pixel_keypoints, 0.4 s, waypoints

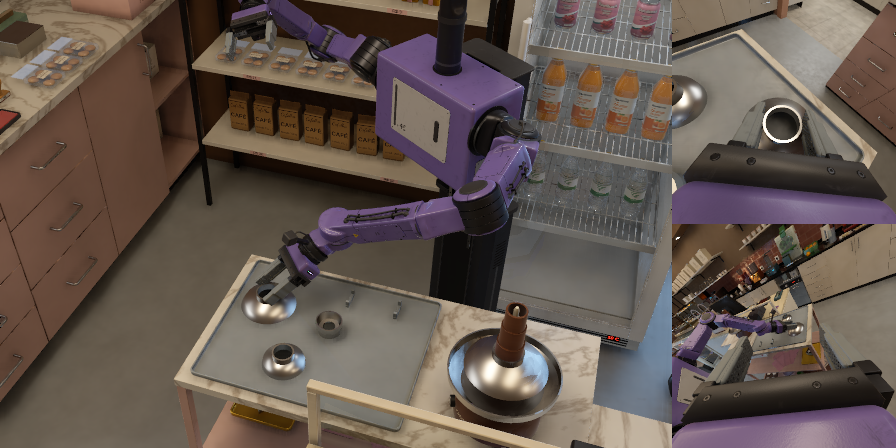R -207 -423 1941, 0 80 -59, -94 20 27, 94. L -153 145 1782, -75 64 17, -36 -60 71, 52. Camera 1319, 0 -76 -65

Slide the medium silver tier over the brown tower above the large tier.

R417189500435228500392246500 L482513467437556462447583466
